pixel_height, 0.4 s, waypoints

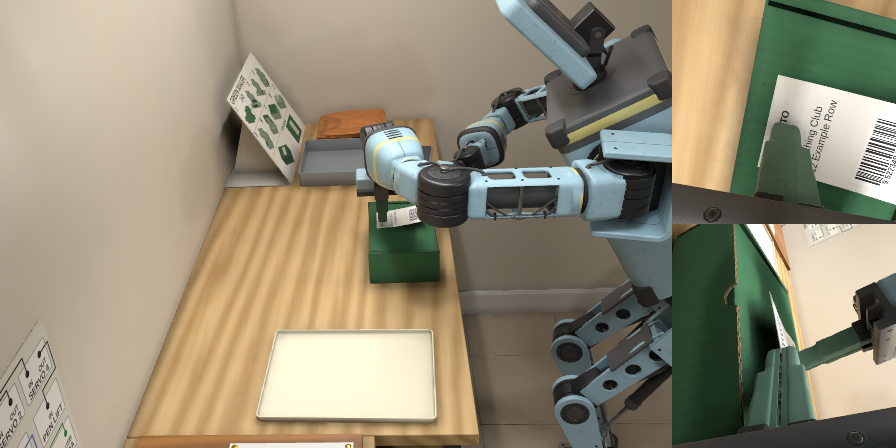R 146 872 1585, -66 14 -74, -21 -98 0, 0. L 50 874 1552, 1 99 14, 100 0 -3, 0. Base. Camera 970, -3 50 87, 100 7 0

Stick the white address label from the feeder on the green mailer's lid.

R421205099501500501500 L382217089500500500500 B500500500
